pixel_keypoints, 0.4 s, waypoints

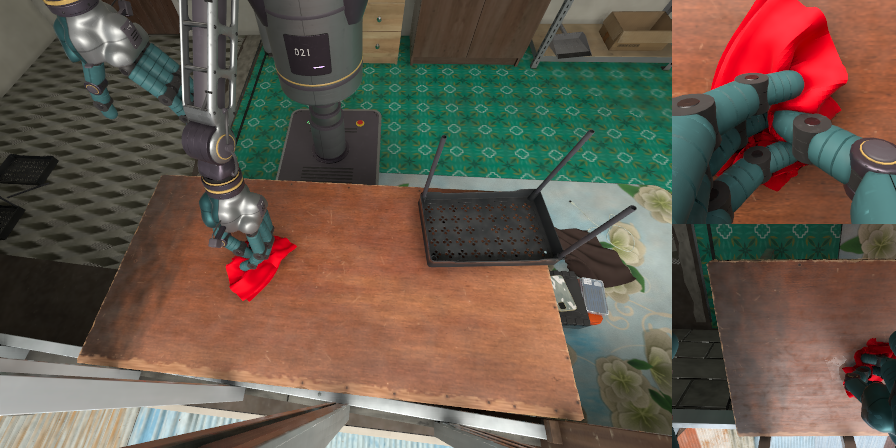R -447 -276 747, 5 48 87, 99 6 -10, 202, tips 0 -119 232, 37 116 235, 0 116 235, -37 116 235. L -238 82 848, 2 70 72, -99 -7 10, 0, tips 0 4 229, 37 5 229, 0 -22 239, -37 5 229. Camera 803, -5 -48 -88

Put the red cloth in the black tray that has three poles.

R284261500275328500360332500t500500500i500500500 L426500485431544487438545487t500483491i500501500m500526490r500499500
